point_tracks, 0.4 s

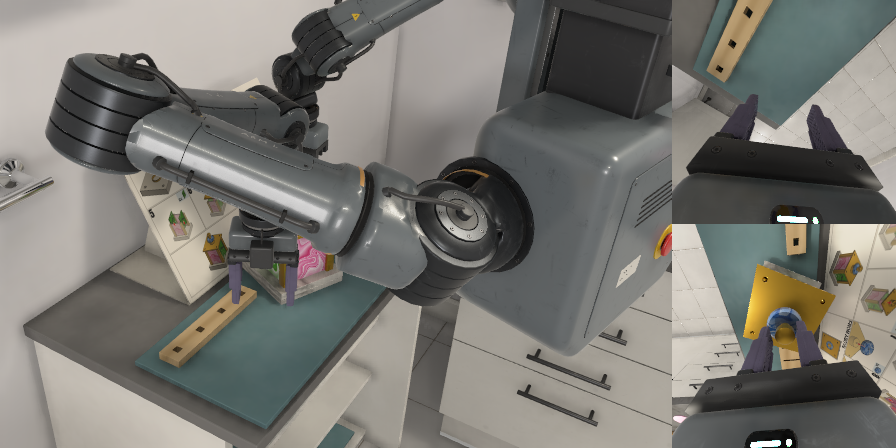R -71 -65 1267, -6 85 53, -91 -26 31, 35. L -109 105 1089, -6 84 53, 100 5 3, 70. Camera 824, 6 -84 -53
0: (296.6, 123.0, 1.203)
1: (308.7, 189.8, 1.258)
2: (280.6, 182.2, 1.275)
10: (263.0, 225.4, 1.025)
11: (292.4, 293.7, 1.091)
12: (232.7, 291.1, 1.088)

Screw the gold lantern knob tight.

0: (296.6, 122.9, 1.203)
1: (305.2, 188.9, 1.260)
2: (283.9, 183.0, 1.273)
10: (262.9, 225.3, 1.025)
11: (292.4, 293.7, 1.091)
12: (232.6, 291.1, 1.088)
